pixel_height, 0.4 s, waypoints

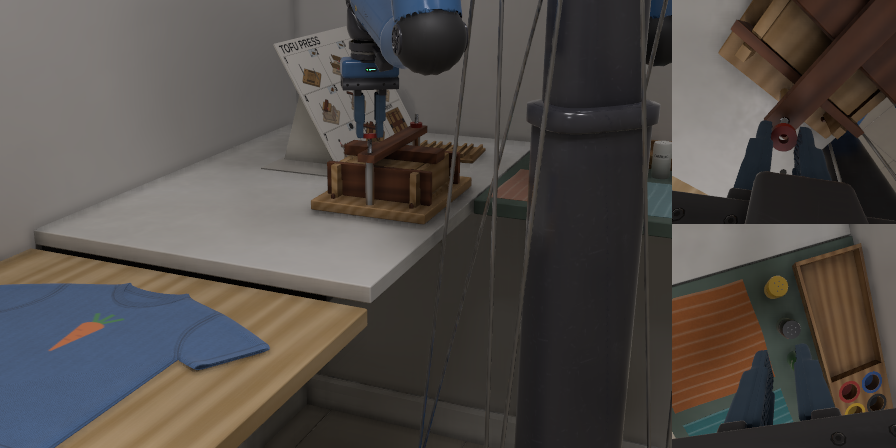R 478 267 1816, -3 96 29, 53 -23 81, 22. L 53 349 1559, 0 100 1, 100 0 7, 23. Base. Camera 506, 0 32 95, 100 1 0

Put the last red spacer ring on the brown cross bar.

R581056239 L369131152499500500477 B500500500
